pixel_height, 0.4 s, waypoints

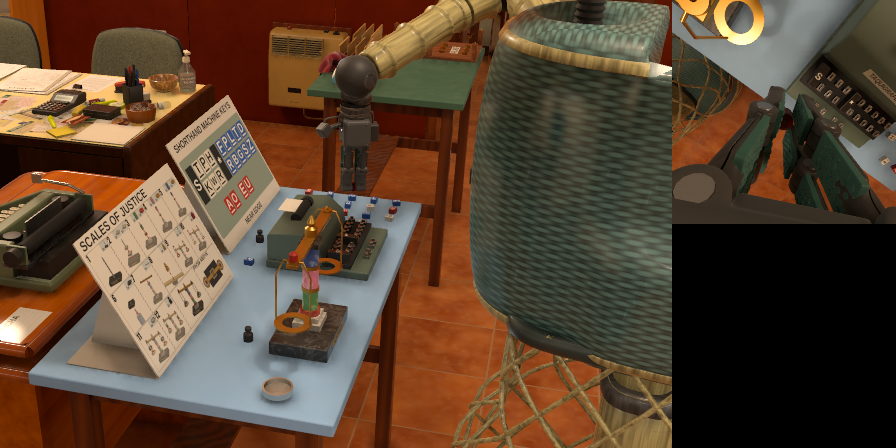R 56 737 1795, 1 100 0, -14 0 99, 11. Base. Camera 997, 1 42 91, 100 -3 0

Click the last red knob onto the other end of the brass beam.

R331188274499485500495 B500500500
